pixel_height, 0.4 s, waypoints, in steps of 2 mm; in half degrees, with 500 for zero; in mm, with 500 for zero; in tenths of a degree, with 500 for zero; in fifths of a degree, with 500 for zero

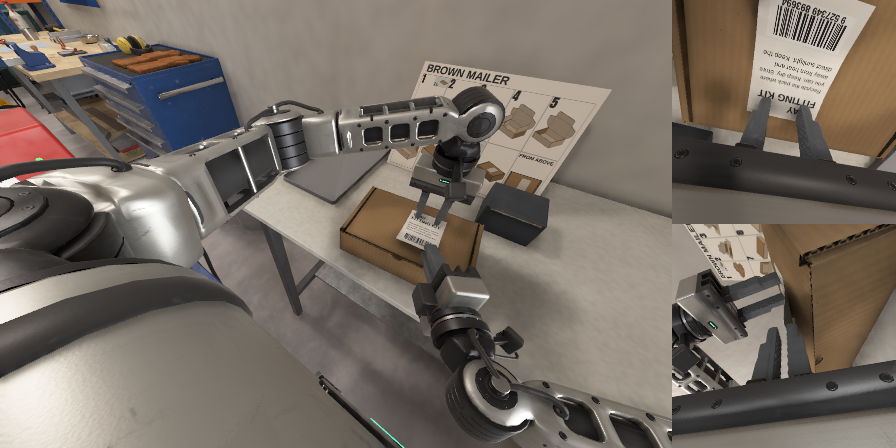R 167 331 226, 6 17 98, -10 98 -17, 9. L 200 344 335, 0 100 1, -86 0 50, 30. Base. Head 36 48. Camera 1281, 0 74 67, 100 0 0

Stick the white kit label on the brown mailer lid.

R442265478500501500507 L428216467500500501501 E501500
